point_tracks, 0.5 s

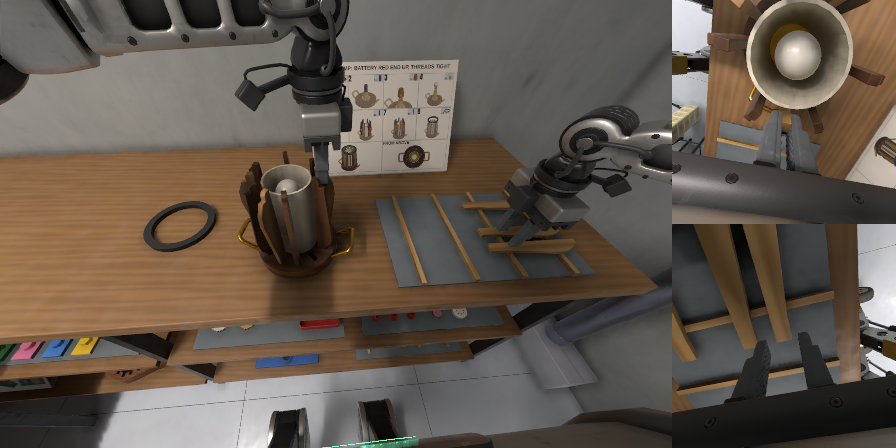R 353 19 460, 1 67 74, 7 74 -67, 31. L -24 -85 384, 0 67 74, -13 -73 67, 7. Base. Head -5 48. Camera 427, 0 -67 -74
0: (550.4, 185.5, 0.372)
1: (502.2, 223.2, 0.477)
2: (516.8, 242.4, 0.443)
10: (316.5, 95.8, 0.296)
11: (320.4, 168.3, 0.394)
12: (321.8, 177.6, 0.375)
base: (0.000, 0.000, 0.000)
head: (-0.088, 0.836)

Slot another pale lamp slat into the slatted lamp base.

10: (316.5, 95.9, 0.296)
11: (320.0, 165.8, 0.399)
12: (322.1, 180.4, 0.371)
